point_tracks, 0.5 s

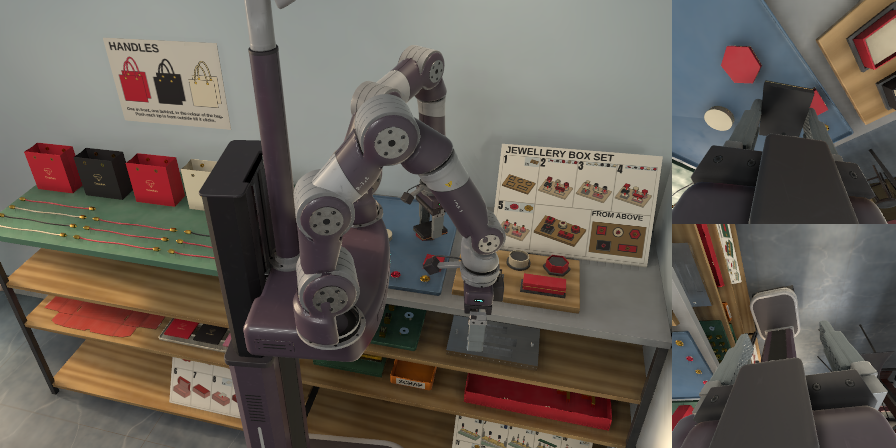R 269 198 1222, 6 82 57, -15 57 -81, 94. L 267 9 1776, 5 82 57, 39 51 -77, 58. Base. Camera 1122, -6 -82 -57
0: (477.7, 276.9, 1.154)
1: (472.4, 305.0, 1.268)
2: (474.1, 346.0, 1.176)
10: (431.1, 190.1, 1.707)
11: (436.6, 233.4, 1.746)
12: (422.8, 219.3, 1.806)
base: (0.000, 0.000, 0.000)

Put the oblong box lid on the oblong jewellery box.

0: (477.8, 277.0, 1.154)
1: (472.4, 305.0, 1.268)
2: (474.1, 346.0, 1.176)
10: (460.7, 205.9, 1.638)
11: (460.7, 250.9, 1.676)
12: (455.5, 235.3, 1.736)
